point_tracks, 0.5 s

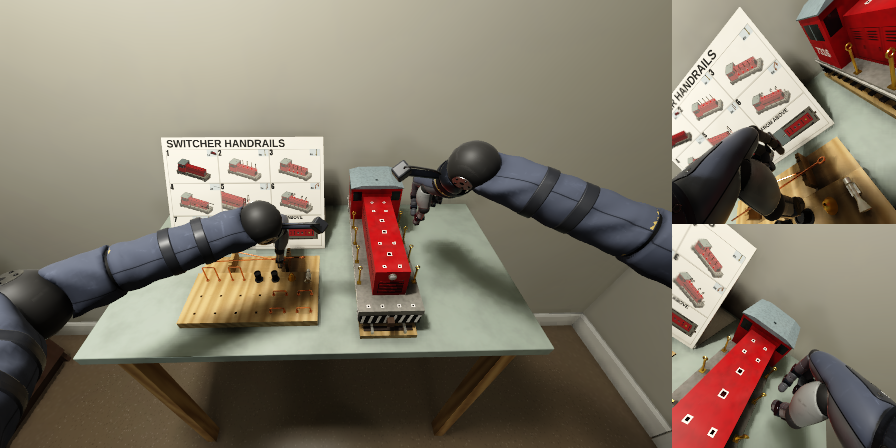R 179 -20 636, -5 72 69, -2 -69 72, 4, tips 15 32 125, 16 60 125, 6 43 74, -10 40 66, -21 39 59. L -133 62 691, -7 71 70, 7 70 -71, 45, tips 15 -5 125, 15 -86 125, 6 -43 75, -10 -40 67, -21 -39 60. Base. Camera 1374, 0 -76 -65
0: (429.8, 168.4, 0.553)
1: (415.9, 217.7, 0.627)
2: (413.5, 210.5, 0.644)
3: (0.015, 0.032, 0.125)
4: (0.016, 0.060, 0.125)
5: (0.006, 0.043, 0.074)
6: (-0.010, 0.040, 0.066)
7: (-0.021, 0.039, 0.059)
10: (276.7, 212.1, 0.607)
11: (279.4, 258.7, 0.668)
12: (281.3, 238.4, 0.714)
13: (0.015, -0.005, 0.125)
14: (0.015, -0.086, 0.125)
15: (0.006, -0.043, 0.075)
16: (-0.010, -0.040, 0.067)
17: (-0.021, -0.039, 0.060)
base: (0.000, 0.000, 0.000)

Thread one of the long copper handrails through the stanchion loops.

3: (0.015, 0.032, 0.124)
4: (0.015, 0.060, 0.125)
5: (0.006, 0.044, 0.074)
6: (-0.010, 0.040, 0.067)
10: (303.5, 218.7, 0.597)
11: (296.3, 253.9, 0.680)
12: (295.3, 241.3, 0.700)
13: (0.015, -0.026, 0.125)
14: (0.015, -0.069, 0.125)
17: (-0.020, -0.039, 0.059)
